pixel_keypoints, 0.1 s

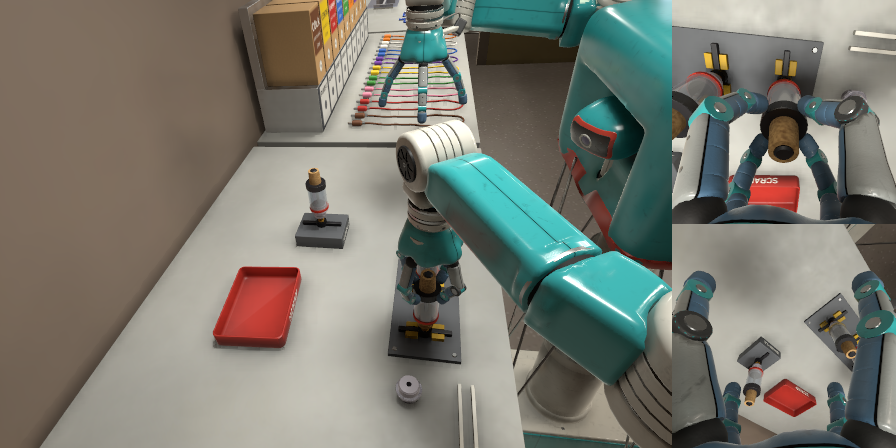R 159 -230 748, 10 77 63, -16 63 -76, 126, tips 0 -73 123, 72 0 123, 0 72 123, -72 0 123. L 133 90 581, 11 77 62, 63 44 -65, 37, tips 0 24 123, 26 0 123, 0 -26 123, -26 0 123. Base. Camera 564, -10 -77 -63

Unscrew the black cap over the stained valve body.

R586210500 L594495500601603510580580490t500492497i489500496m500511496r511500496 B500500500
